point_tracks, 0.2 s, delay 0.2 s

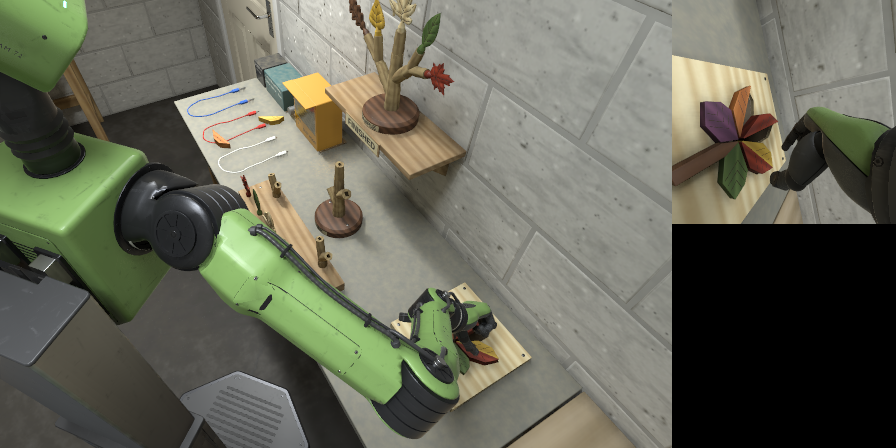R 319 260 957, 45 81 39, 59 -59 54, 23, tips 15 21 125, 15 73 125, 6 43 74, -10 40 66. Base. Camera 986, 0 -64 -77
0: (460.3, 300.0, 0.911)
1: (474.4, 346.8, 0.946)
2: (482.3, 332.7, 0.969)
3: (0.015, 0.021, 0.125)
4: (0.015, 0.073, 0.125)
5: (0.006, 0.043, 0.074)
6: (-0.010, 0.040, 0.066)
base: (0.000, 0.000, 0.000)

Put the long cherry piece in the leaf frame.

0: (441.8, 281.0, 0.918)
1: (455.4, 330.3, 0.946)
2: (465.6, 317.9, 0.967)
4: (0.015, 0.072, 0.125)
6: (-0.010, 0.041, 0.065)
